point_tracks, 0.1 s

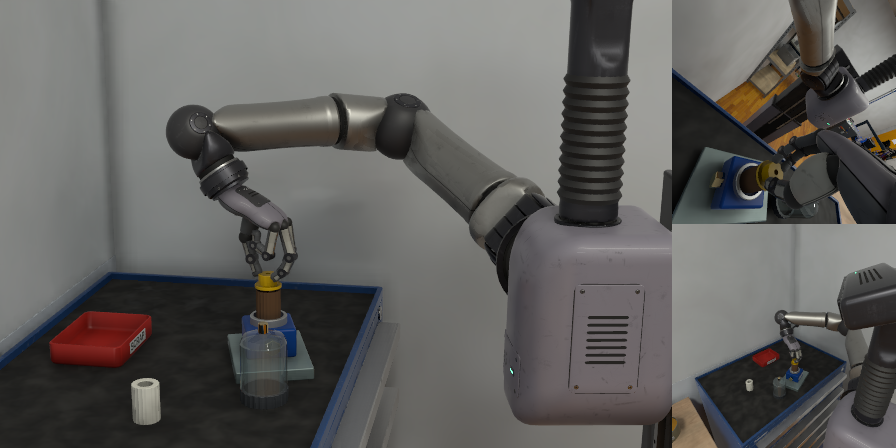R -89 59 1363, -1 97 26, 92 11 -37, 16, tips 12 25 104, 21 53 105, 5 54 105, -8 36 47. Base. Camera 532, 0 -97 -25
0: (265.3, 178.5, 1.331)
1: (254.0, 267.0, 1.369)
2: (278.8, 270.4, 1.356)
3: (0.012, 0.025, 0.104)
4: (0.021, 0.053, 0.105)
5: (0.005, 0.054, 0.105)
6: (-0.008, 0.036, 0.047)
base: (0.000, 0.000, 0.000)

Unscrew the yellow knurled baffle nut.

0: (265.3, 177.0, 1.330)
1: (259.0, 266.3, 1.366)
2: (273.9, 268.4, 1.357)
3: (0.012, 0.032, 0.102)
4: (0.020, 0.050, 0.104)
5: (0.005, 0.050, 0.103)
